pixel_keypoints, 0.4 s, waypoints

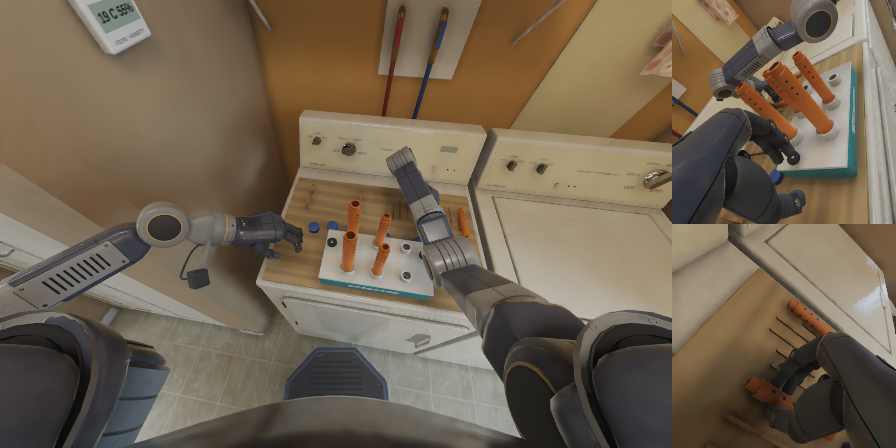R 296 -51 794, -1 57 82, 99 13 -9, 17, tips 15 31 125, 24 62 125, 6 63 126, -10 40 66, -21 39 60. L -117 61 523, 26 48 84, -90 42 4, 35, tips 15 -22 125, 24 -72 126, 7 -72 126, -10 -40 66, -21 -39 60. Base. Head 0 55. Camera 1565, 0 -57 -82

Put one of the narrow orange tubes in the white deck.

R594441501579477500584478502t502518493i499492497m500491496r500500497l500500497 L421502500438546500461529500t499501500i500499500m500500500r500500500l500499499 B500500500 E499500
